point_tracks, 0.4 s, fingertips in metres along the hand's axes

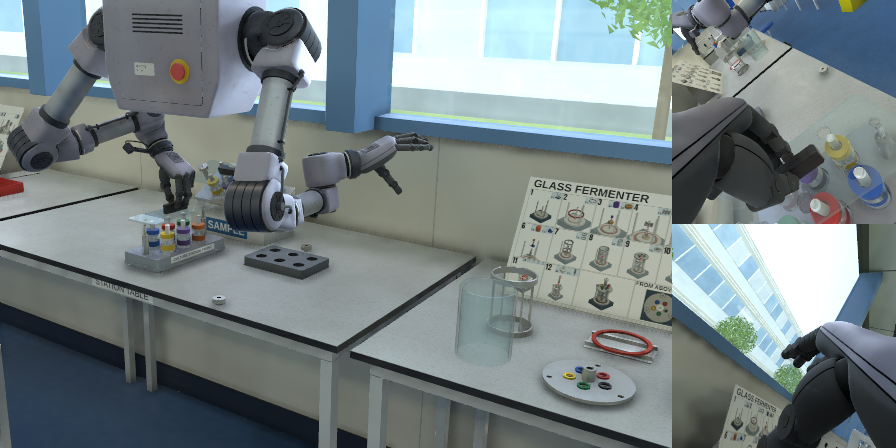R 171 -130 1669, 81 43 39, 50 -86 -8, 96, tips 15 -12 123, 26 105 124, 5 106 125, -16 106 122, -40 102 103. L -422 -52 1909, 1 97 23, -80 -13 58, 7, tips 15 -36 124, 21 -59 125, 5 -58 125, -12 -43 55, -28 -40 51. Base. Camera 1425, 3 -96 -27
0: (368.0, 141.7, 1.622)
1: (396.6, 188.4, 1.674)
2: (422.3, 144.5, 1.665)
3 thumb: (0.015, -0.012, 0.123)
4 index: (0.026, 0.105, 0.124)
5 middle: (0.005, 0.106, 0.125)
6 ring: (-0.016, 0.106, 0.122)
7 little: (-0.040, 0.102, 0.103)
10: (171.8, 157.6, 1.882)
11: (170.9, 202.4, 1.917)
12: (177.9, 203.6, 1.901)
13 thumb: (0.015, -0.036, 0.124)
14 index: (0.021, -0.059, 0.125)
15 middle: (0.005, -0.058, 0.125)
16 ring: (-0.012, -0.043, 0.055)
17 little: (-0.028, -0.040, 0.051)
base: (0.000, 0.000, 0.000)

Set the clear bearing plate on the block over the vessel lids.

0: (368.0, 141.7, 1.622)
1: (396.7, 188.4, 1.674)
2: (422.3, 144.5, 1.665)
10: (170.8, 158.9, 1.880)
11: (170.9, 203.9, 1.913)
12: (176.0, 204.8, 1.901)
13 thumb: (0.021, -0.076, 0.100)
14 index: (0.019, -0.036, 0.115)
15 middle: (0.005, -0.034, 0.111)
16 ring: (-0.012, -0.042, 0.056)
17 little: (-0.027, -0.040, 0.051)
